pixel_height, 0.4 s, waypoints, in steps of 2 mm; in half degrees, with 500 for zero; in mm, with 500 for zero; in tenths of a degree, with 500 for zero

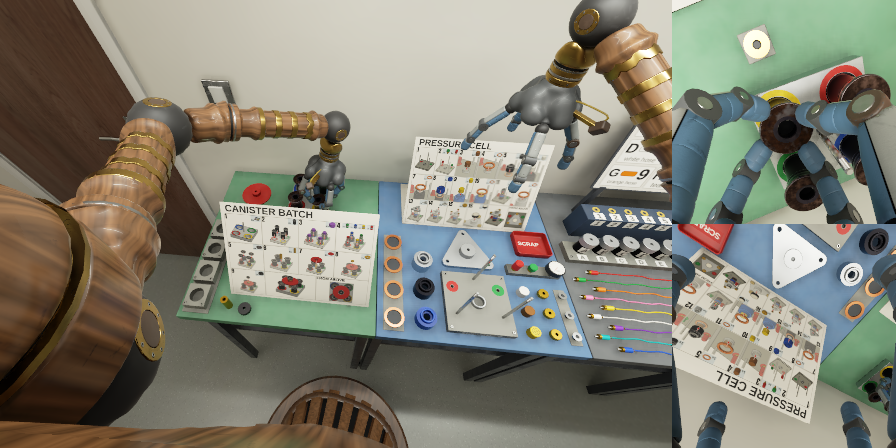R 424 479 538, 0 100 0, -95 0 31, 195, tips 0 -110 179, 109 0 179, 0 109 179, -109 0 179. L -57 778 650, -19 98 -7, -93 -20 -32, 38, tips 0 28 177, 32 1 178, 1 -29 177, -34 1 178. Base. Camera 1715, 0 82 57, 100 0 0

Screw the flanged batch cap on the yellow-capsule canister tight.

R514152618t500500500i500500500m500500500r500500500 L317201459500500499484t500480489i468498482m499529483r534499481 B500500500
